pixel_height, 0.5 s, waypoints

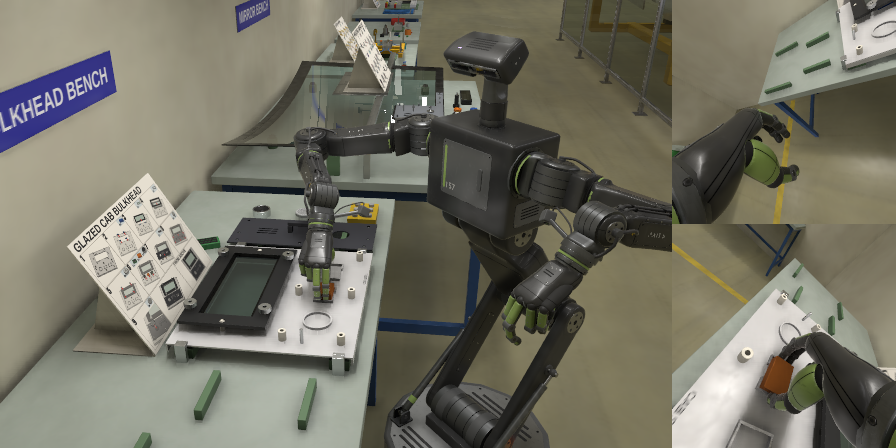R -39 785 1282, 0 100 -1, -14 -1 -99, 53, tips 15 11 125, 24 79 126, 6 79 125, -10 43 56, -22 42 51. L 330 649 908, -1 100 0, 92 0 39, 44, tips 15 -17 124, 23 -76 126, 6 -76 125, -10 -40 66, -22 -39 59. Base. Camera 846, -1 43 90, 100 1 0

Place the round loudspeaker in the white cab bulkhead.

R323288059501500500524t500490499i499513499m500514500r500498505l501497507 L527330197500500499501t500500500m500500500r500500499l500500500 B500500500
